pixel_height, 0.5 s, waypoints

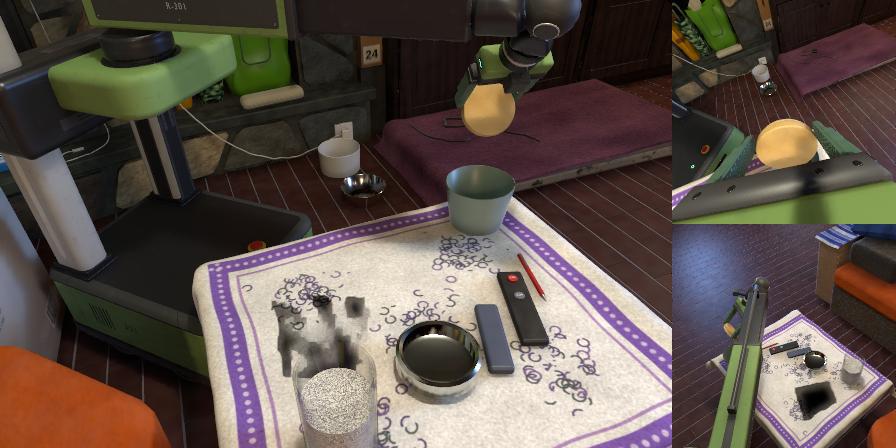R 258 363 879, -8 73 68, 99 0 12, 95. Camera 649, -4 59 81, 100 7 0

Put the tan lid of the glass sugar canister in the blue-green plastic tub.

R480152168498500500490
